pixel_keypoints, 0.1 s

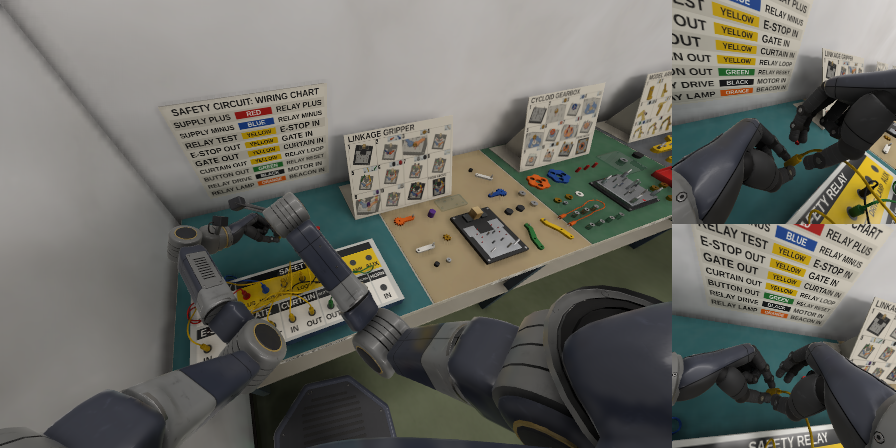R -162 10 686, -30 58 76, 7 -78 62, 24, tips 15 27 125, 24 67 126, 6 67 126, -10 40 66, -21 39 60. L -179 34 724, 77 40 50, -1 79 -62, 1, tips 15 -34 125, 16 -57 127, 7 -44 68, -10 -42 60, -22 -40 55. Base. Head -11 52. Camera 708, 0 -62 -78

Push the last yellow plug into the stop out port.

R450470523442517524445502516t500500500i499500500m500500500r500500499l500500500 L401491500439518504440513496t501493499i501507498m500500500r500500500l500500500 B500500500 E500500
